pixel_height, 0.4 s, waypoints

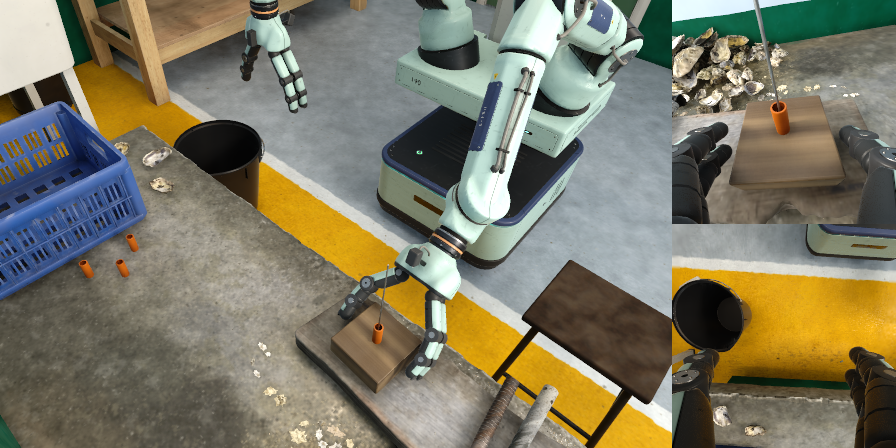R -142 635 1040, 0 100 0, 74 0 -67, 152, tips 0 -92 177, 15 90 178, -15 90 178. L 93 732 427, -56 59 -58, -69 6 72, 136, tips 0 80 177, 15 -78 178, -15 -78 178. Camera 806, 1 73 68, 100 -2 0

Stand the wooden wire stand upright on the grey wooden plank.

R270086171m500500500 L409292143500500500501t500500500i500499500m500500500
